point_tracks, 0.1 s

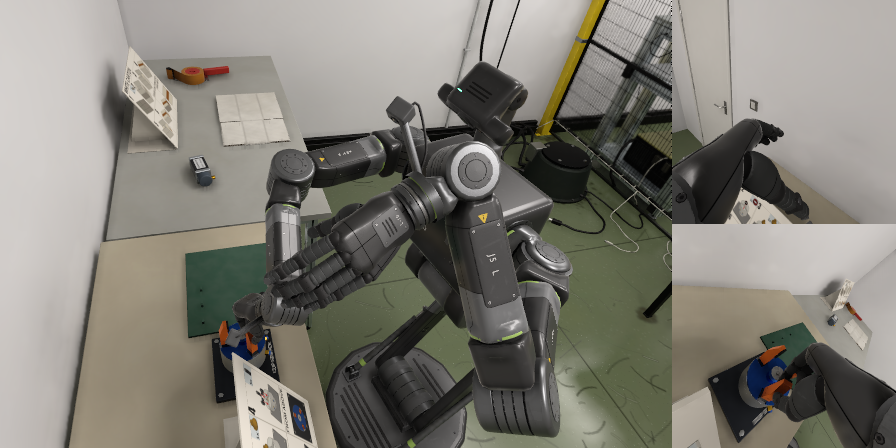R -187 243 979, -7 74 66, -69 -52 51, 6, tips 15 32 123, 16 60 125, 7 45 63, -11 43 56, -22 42 51. L -47 37 546, -80 33 50, 33 -46 83, 96, tips 15 12 123, 21 -106 124, 4 -106 125, -13 -107 122, -28 -104 102. Base. Camera 1818, 7 -74 -67
0: (246.3, 299.4, 0.899)
1: (253.0, 337.9, 0.972)
2: (246.0, 330.3, 0.986)
3: (0.015, 0.032, 0.123)
4: (0.016, 0.060, 0.125)
5: (0.007, 0.045, 0.063)
6: (-0.011, 0.043, 0.056)
7: (-0.022, 0.042, 0.051)
10: (380.6, 220.8, 0.486)
11: (314.3, 231.0, 0.594)
12: (275.8, 280.1, 0.498)
13: (0.015, 0.012, 0.123)
14: (0.021, -0.106, 0.124)
15: (0.004, -0.106, 0.125)
16: (-0.013, -0.107, 0.122)
17: (-0.028, -0.104, 0.102)
base: (0.000, 0.000, 0.000)

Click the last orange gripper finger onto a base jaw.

0: (246.8, 303.2, 0.908)
1: (252.9, 340.1, 0.983)
2: (247.6, 334.2, 0.993)
3: (0.017, 0.050, 0.117)
4: (0.019, 0.041, 0.118)
7: (-0.021, 0.041, 0.052)
10: (380.2, 220.9, 0.485)
11: (314.0, 231.1, 0.594)
12: (275.4, 280.4, 0.498)
